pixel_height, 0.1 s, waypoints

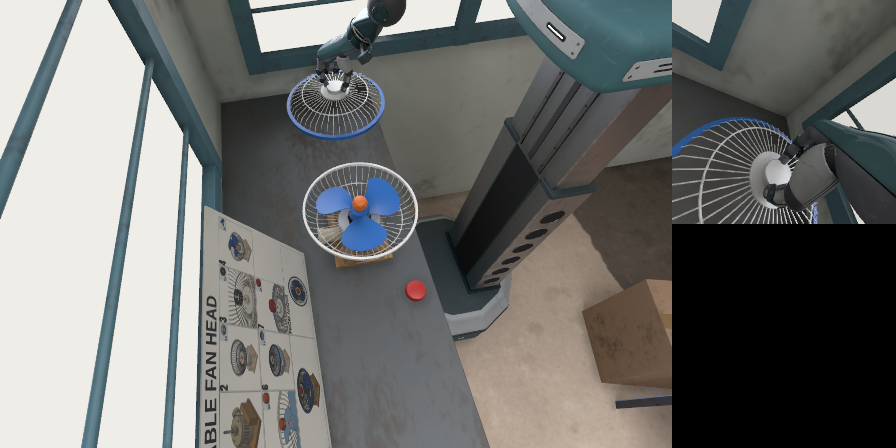R -24 574 748, -1 100 1, -91 -1 42, 19, tips 15 22 124, 16 69 125, 7 44 64. Camera 779, -3 86 51, 100 3 0

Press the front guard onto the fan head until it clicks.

R337092237500483499485t502520495i502481495m500501499
